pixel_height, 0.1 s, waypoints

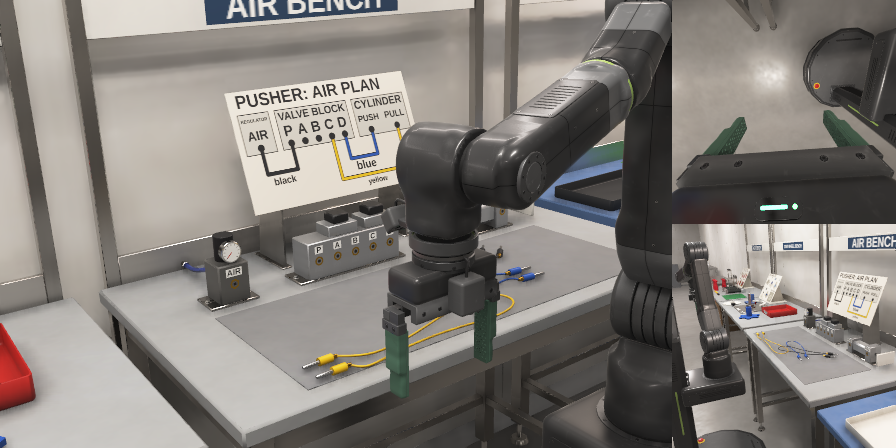R 95 397 734, -1 100 1, 82 0 57, 108. Base. Camera 583, -1 30 95, 100 5 0

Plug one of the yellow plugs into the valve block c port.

R420349181506493504466 B500500500
